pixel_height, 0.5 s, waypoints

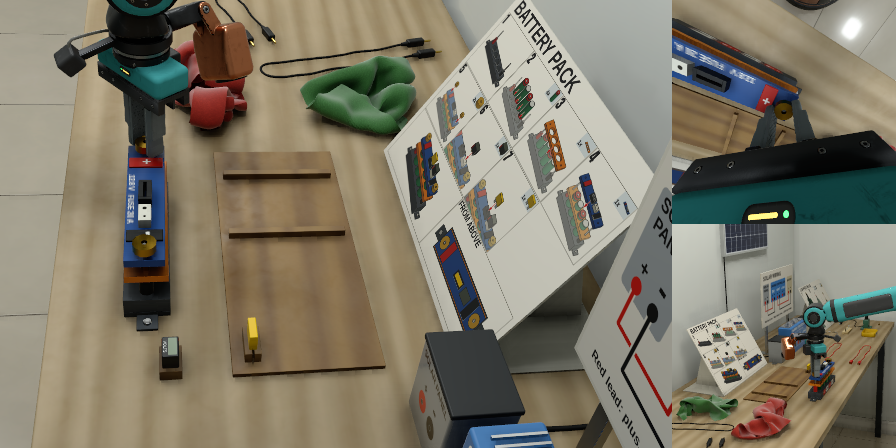R -166 613 837, 0 100 0, -75 0 67, 23. Camera 719, 7 65 75, 99 -11 0

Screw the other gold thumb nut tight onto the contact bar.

R143139105500645501477
